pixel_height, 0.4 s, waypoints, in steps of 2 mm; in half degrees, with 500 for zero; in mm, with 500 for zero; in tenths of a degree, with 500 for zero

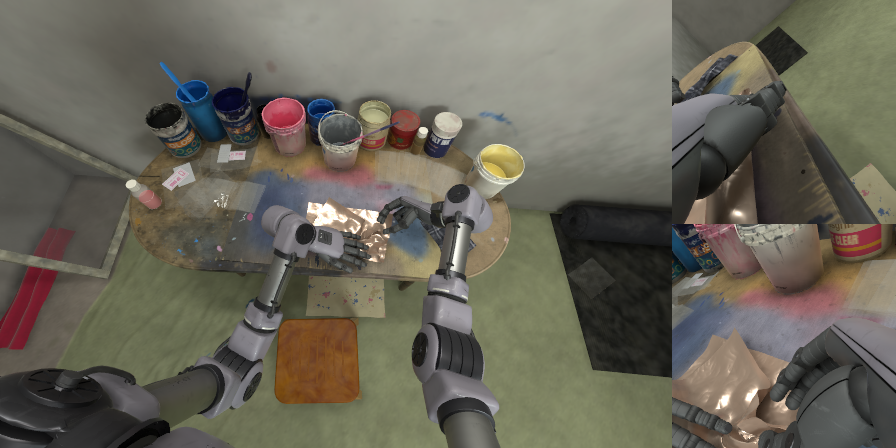R 135 677 316, -73 59 -33, -21 26 94, 26, tips 15 26 124, 22 66 125, 5 68 125, -11 40 66, -27 38 60. L -14 747 237, 3 100 0, -100 3 8, 29, tips 55 -104 74, 30 -141 100, 5 -153 102, -20 -145 97, -44 -122 85. Base. Camera 1248, 0 91 42, 100 0 0

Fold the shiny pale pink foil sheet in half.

R382224282500500500499t500501501i500501500m500499501r500500500l500500499 L330260243500500500501i500499499m500500500r500500500l500501501 B500500500
